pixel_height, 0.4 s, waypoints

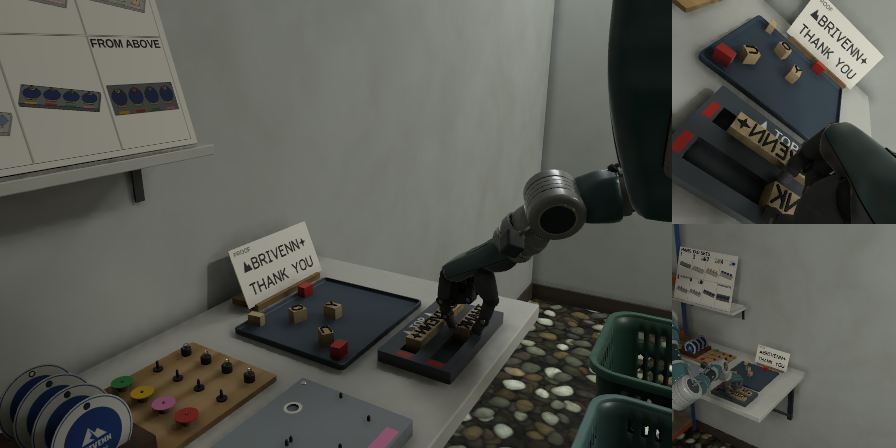R 182 378 730, 0 100 2, -82 -1 58, 13, tips 15 28 124, 15 66 126, 7 45 63, -10 43 56, -22 42 51. Base. Camera 412, -1 29 96, 100 3 0

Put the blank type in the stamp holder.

R463312051500500500502t500498501i500500500m500498508r500498508l501498508 B500500500
